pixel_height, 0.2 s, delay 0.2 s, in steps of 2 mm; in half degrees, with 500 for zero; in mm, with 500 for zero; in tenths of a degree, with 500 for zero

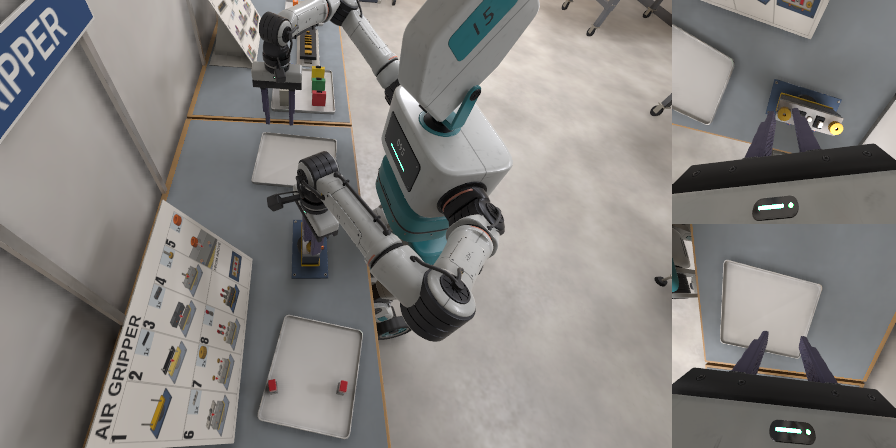R -104 646 805, 0 100 0, -100 0 -5, 58. L 12 692 404, 0 100 0, -47 0 88, 32. Base. Camera 1676, 9 83 56, 99 -10 0

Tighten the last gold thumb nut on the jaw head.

R279118515500500500500 L310243489501399500500 B500500500
